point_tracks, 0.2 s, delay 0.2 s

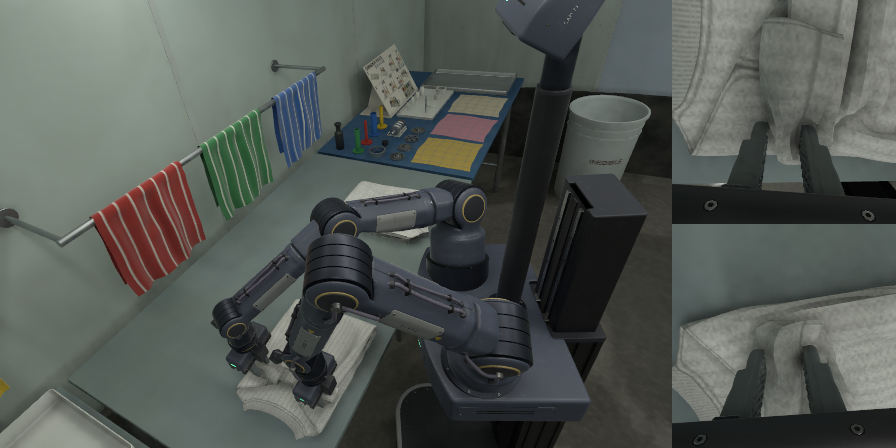R -195 366 1059, 17 71 69, 46 -67 58, 28. L -30 410 976, 17 71 69, 47 -67 58, 24. Base. Camera 1772, -11 -78 -61
0: (244.9, 341.1, 0.977)
1: (254.3, 372.9, 1.045)
2: (264.9, 356.8, 1.073)
10: (312.2, 372.1, 0.894)
11: (326.9, 386.9, 0.989)
12: (317.9, 403.7, 0.963)
base: (0.000, 0.000, 0.000)

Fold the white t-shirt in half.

0: (243.6, 343.8, 0.975)
1: (247.9, 381.3, 1.028)
2: (259.5, 366.3, 1.061)
10: (311.0, 374.8, 0.891)
11: (321.8, 397.0, 0.976)
12: (312.1, 412.9, 0.946)
